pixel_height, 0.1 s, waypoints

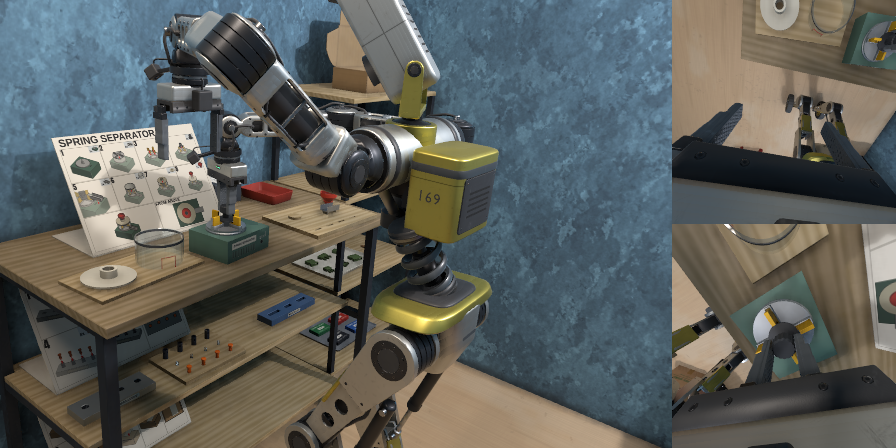R -241 454 1369, 0 100 1, -67 0 75, 29. L -257 241 1062, 0 100 0, 62 0 79, 110. Base. Camera 573, 3 33 94, 100 -8 0

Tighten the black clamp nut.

R226207118499499500510 L189148332 B500500500
